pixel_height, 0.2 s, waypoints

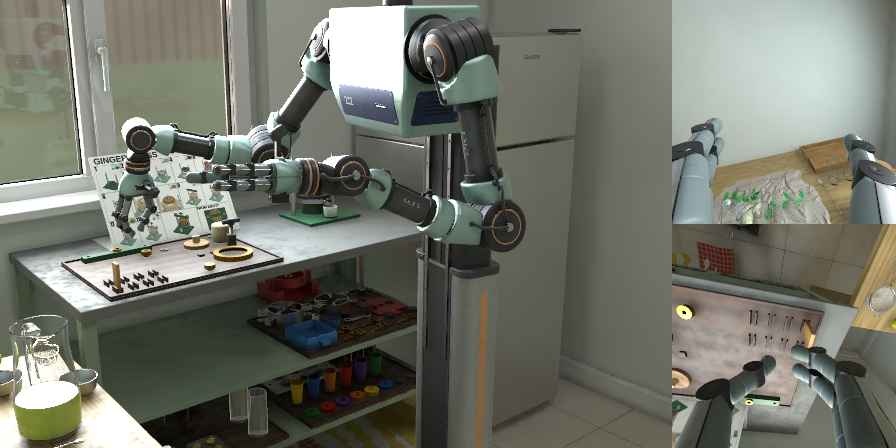R -498 483 1801, -15 98 13, -64 1 -77, 16, tips 0 -17 145, 12 16 147, -12 16 147. L -201 232 1155, -90 -8 -43, -44 17 88, 126, tips 0 75 145, 12 -74 147, -12 -74 147. Base. Camera 650, 0 26 97, 100 1 0

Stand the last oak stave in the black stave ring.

R134226166499500500501t500500500i500499500m500499500 L207175419500500500500 B500500500
